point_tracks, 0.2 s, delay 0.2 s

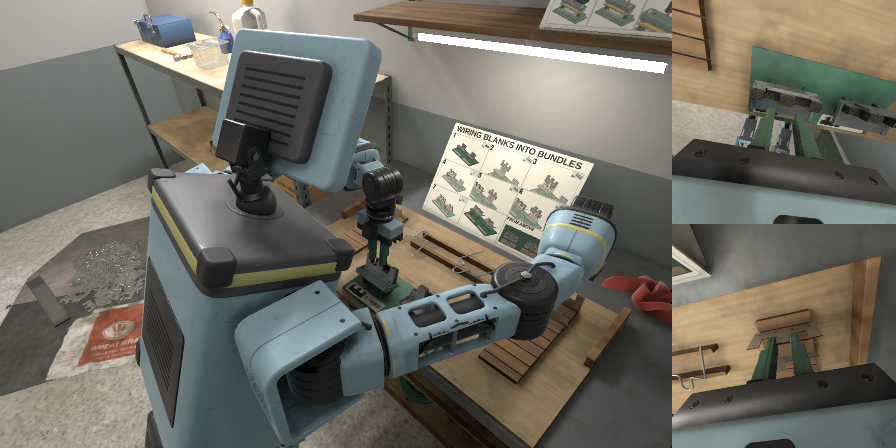R 532 148 928, 9 79 60, 65 41 -64, 19. L 106 86 1003, 1 85 53, 64 41 -65, 26. Base. Camera 800, -10 -80 -60
0: (575.6, 247.4, 0.856)
1: (553.1, 281.8, 0.941)
2: (570.0, 290.3, 0.916)
10: (379.3, 216.3, 0.939)
11: (383.2, 261.0, 0.988)
12: (370.4, 252.6, 1.018)
base: (0.000, 0.000, 0.000)

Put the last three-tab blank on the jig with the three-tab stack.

0: (557.6, 222.9, 0.829)
1: (539.9, 262.8, 0.907)
2: (548.6, 267.0, 0.895)
10: (381.1, 197.0, 0.960)
11: (391.0, 244.9, 0.997)
12: (367.3, 230.6, 1.053)
